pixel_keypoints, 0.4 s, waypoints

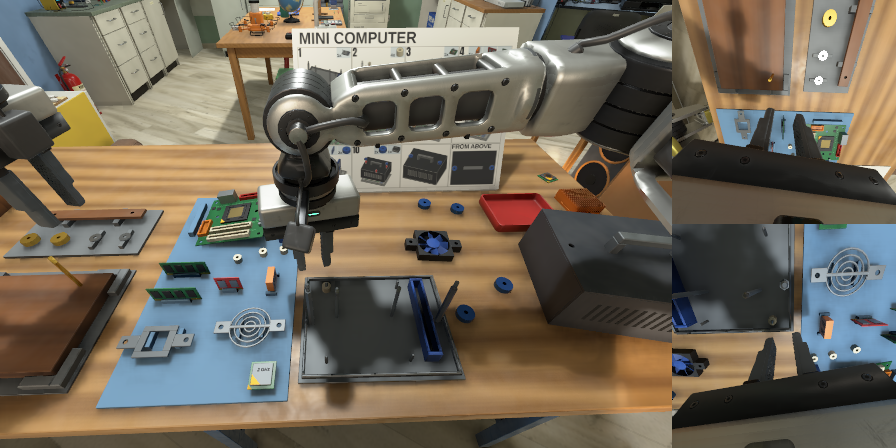R -32 49 404, 0 71 70, -98 15 -16, 24. L -334 -21 342, 0 71 70, 16 -70 70, 28. Base. Head -6 45. Camera 371, 0 -71 -70

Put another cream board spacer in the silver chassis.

R435409591460500588435520558 L138323500 B500500500
